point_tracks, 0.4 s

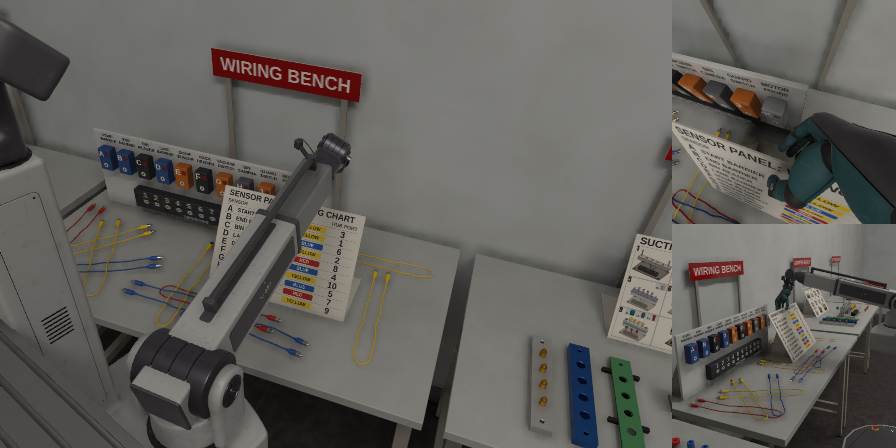R -123 -56 1429, -66 73 18, 23 -4 97, 37, tips 15 23 121, 21 75 123, 4 76 123, -12 77 120, -27 78 107. Base. Camera 1047, 6 -81 -58
0: (319.3, 171.2, 1.407)
1: (288.1, 203.0, 1.401)
2: (294.5, 203.0, 1.456)
3: (0.015, 0.023, 0.121)
4: (0.021, 0.075, 0.123)
5: (0.004, 0.076, 0.123)
6: (-0.012, 0.077, 0.120)
7: (-0.027, 0.078, 0.107)
base: (0.000, 0.000, 0.000)

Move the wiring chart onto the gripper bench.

0: (318.1, 176.1, 1.408)
1: (287.5, 207.9, 1.406)
2: (293.0, 207.7, 1.454)
3: (0.015, 0.025, 0.122)
4: (0.021, 0.068, 0.124)
5: (0.004, 0.070, 0.123)
6: (-0.012, 0.068, 0.120)
7: (-0.027, 0.071, 0.107)
